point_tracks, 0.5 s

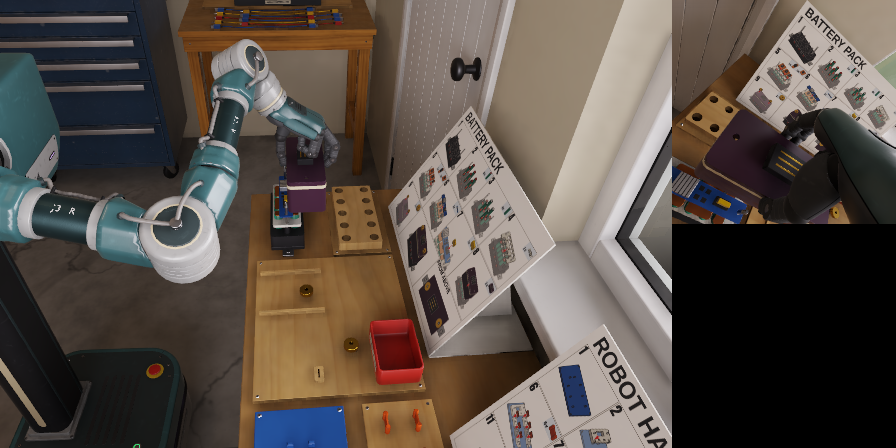R -60 -125 991, -3 75 66, 100 -4 8, 67, tips 15 7 124, 23 89 125, 6 89 125, -10 42 56, -22 41 51. Camera 758, 2 -76 -65
0: (302.9, 101.8, 0.912)
1: (281.1, 158.8, 0.988)
2: (326.2, 157.6, 0.995)
3: (0.015, 0.007, 0.124)
4: (0.023, 0.089, 0.125)
5: (0.006, 0.089, 0.125)
6: (-0.010, 0.042, 0.056)
7: (-0.022, 0.041, 0.051)

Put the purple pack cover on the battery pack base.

0: (281.3, 94.7, 0.949)
1: (265.7, 150.1, 1.025)
2: (301.9, 149.0, 1.031)
3: (0.016, 0.024, 0.123)
4: (0.023, 0.080, 0.125)
5: (0.006, 0.080, 0.124)
6: (-0.011, 0.042, 0.056)
7: (-0.021, 0.041, 0.051)
